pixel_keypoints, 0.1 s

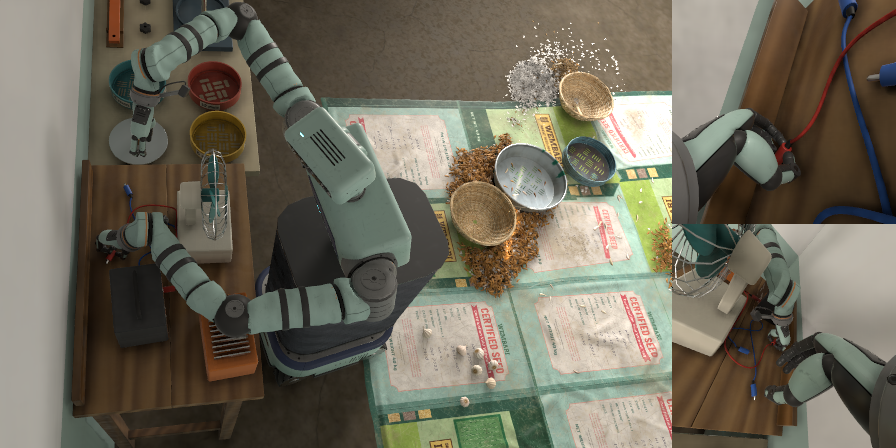R -456 -188 1468, -20 45 87, -24 84 -48, 30, tips 12 18 104, 18 61 106, 3 60 105. L -554 77 1520, -27 63 73, 93 37 2, 3, tips 15 -27 90, 15 -49 90, 5 -36 60. Base. Camera 1469, 20 -45 -87

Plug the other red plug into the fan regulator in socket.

R306336500315367501306395499t500500500i500500500 L277500500280547500273543500t501494497i501505497m500500497 B500500500
